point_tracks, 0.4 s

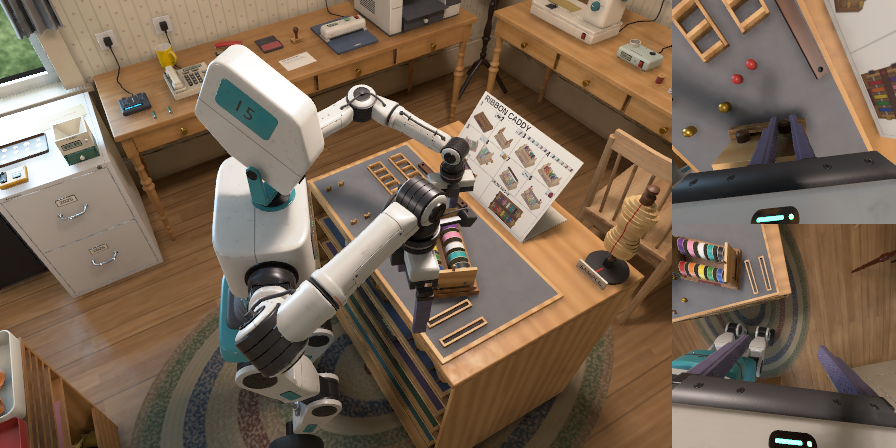R 144 136 932, 6 66 75, 11 74 -66, 128. L 342 -29 1529, 6 66 75, 100 -10 1, 22. Base. Camera 1212, -6 -66 -75
0: (414.3, 255.9, 0.843)
1: (402.6, 263.4, 0.981)
2: (418.8, 328.4, 0.883)
10: (448.5, 186.5, 1.440)
11: (450.7, 213.3, 1.529)
12: (437.3, 214.6, 1.529)
base: (0.000, 0.000, 0.000)

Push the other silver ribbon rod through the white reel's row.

10: (448.9, 187.8, 1.436)
11: (447.7, 215.0, 1.525)
12: (441.3, 215.6, 1.525)
